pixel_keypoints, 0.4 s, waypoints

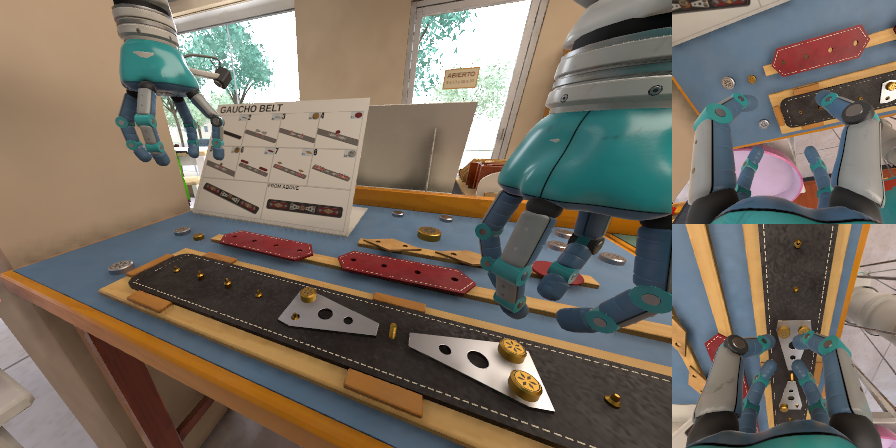R 154 54 173, 0 92 39, -92 15 -37, 31, tips 0 -22 124, 22 0 123, 0 22 123, -21 0 123. L -228 -104 326, 0 92 38, 99 -6 14, 84, tips 0 52 124, 45 0 124, 0 -45 124, -45 0 124. Base. Camera 1059, 0 -92 -38

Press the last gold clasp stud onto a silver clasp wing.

R768348503713590498678614507t500500500i501500500m500500500r500500500 L337351732379457710331464697t500486500i482500500m500518500r518500500 B500500500
